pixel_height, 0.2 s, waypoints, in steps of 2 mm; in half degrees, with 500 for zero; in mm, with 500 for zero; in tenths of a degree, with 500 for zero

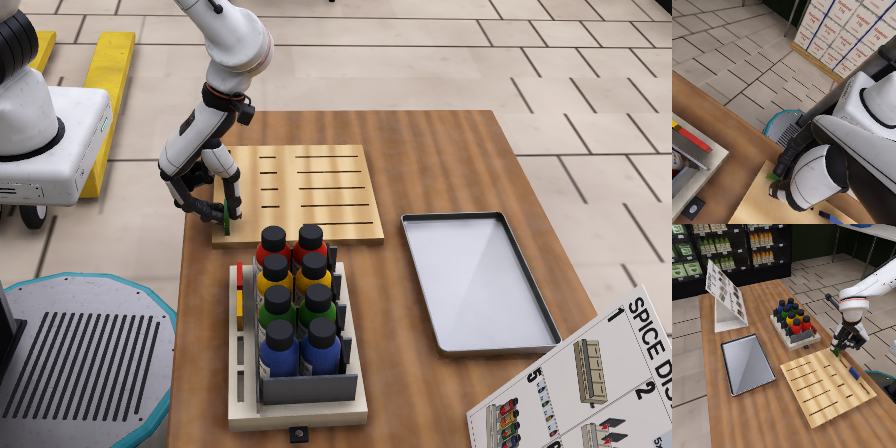R -149 754 893, 33 95 -3, -94 32 -15, 3, tips 22 43 179, 30 67 172, 7 67 169, -14 57 94, -30 55 85. Base. Camera 1644, 4 65 76, 100 -6 0

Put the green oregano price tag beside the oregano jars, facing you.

R218208450500500500497t500514497i500497499m500496496r500500499l500500500
